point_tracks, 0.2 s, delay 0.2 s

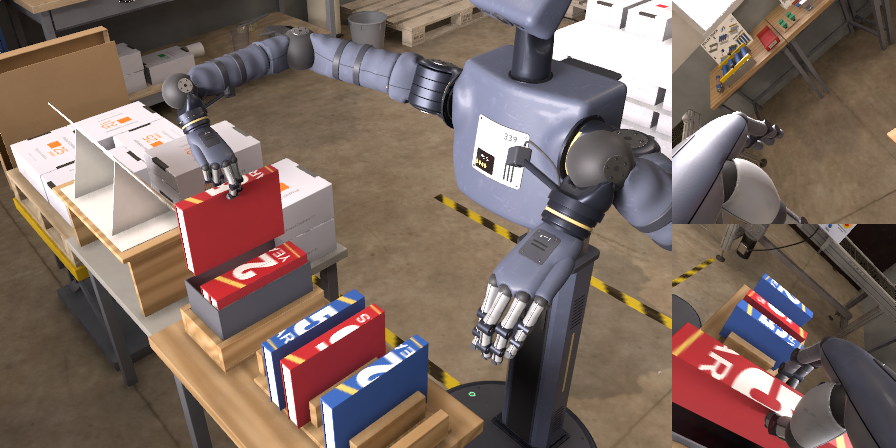R -231 -76 1500, 6 82 57, 63 41 -66, 28, tips 15 26 124, 24 69 125, 7 69 125, -10 43 56, -22 42 51. L 222 123 882, 6 82 57, 80 -38 47, 96, tips 15 12 123, 21 -106 124, 4 -106 125, -13 -107 122, -28 -104 102. Camera 1142, -6 -82 -57
0: (217.2, 137.0, 1.432)
1: (220.2, 183.1, 1.516)
2: (232.0, 191.6, 1.485)
3: (0.015, 0.026, 0.124)
4: (0.024, 0.069, 0.125)
5: (0.007, 0.069, 0.125)
6: (-0.010, 0.043, 0.056)
7: (-0.022, 0.042, 0.051)
10: (521.4, 244.3, 0.814)
11: (543.2, 301.0, 0.909)
12: (480.2, 342.9, 0.855)
13: (0.015, 0.012, 0.123)
14: (0.021, -0.106, 0.124)
15: (0.004, -0.106, 0.125)
16: (-0.013, -0.107, 0.122)
17: (-0.028, -0.104, 0.102)

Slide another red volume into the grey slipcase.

0: (217.4, 135.3, 1.428)
1: (222.0, 182.7, 1.508)
2: (230.2, 188.6, 1.486)
3: (0.019, 0.059, 0.111)
4: (0.021, 0.051, 0.120)
5: (0.006, 0.052, 0.118)
6: (-0.011, 0.042, 0.056)
7: (-0.021, 0.042, 0.051)
10: (523.5, 244.2, 0.813)
11: (544.9, 301.1, 0.908)
12: (481.9, 342.9, 0.854)
